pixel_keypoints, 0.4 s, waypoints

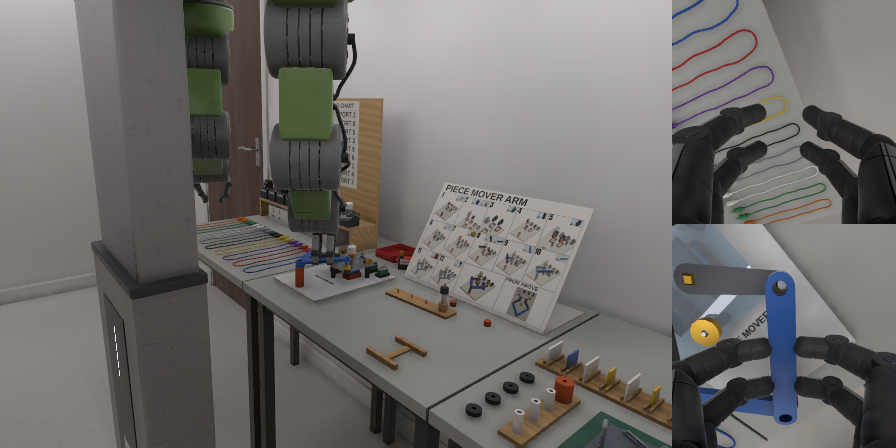R -31 103 1205, -2 96 26, -6 26 -96, 15, tips 18 -16 129, 18 15 129, -18 16 129, -18 -16 130. L -378 -83 1413, -2 97 25, -98 4 -21, 30, tips 18 23 147, 18 -23 147, -18 -23 146, -18 23 147. Base. Camera 480, 2 -97 -25

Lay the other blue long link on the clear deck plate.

R488485499488550492487553504t500504499i500491496m500489496r500512495 L375400500371459501385458500t500500500i500500500m500500500r500499500 B499500500
